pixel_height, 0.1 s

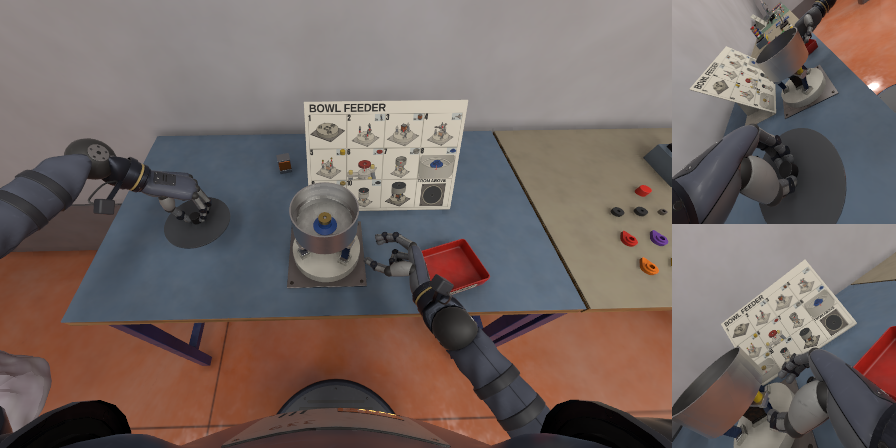R 90 556 318, -83 31 46, 48 0 88, 46, tips 15 16 124, 24 77 125, 6 77 125, -10 40 66, -21 39 60. L -339 552 410, 1 100 0, -96 0 -29, 15, tips 15 -29 124, 24 -60 125, 6 -59 125, -10 -43 56, -22 -41 51. Base. Head 0 55. Camera 679, 0 82 57, 100 0 0

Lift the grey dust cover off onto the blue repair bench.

R375249123500500500501t500501500i500499500r499500500l500500500 L183221098501513501485t502480493i498510496m499510495r500500500l500500500 B500500500
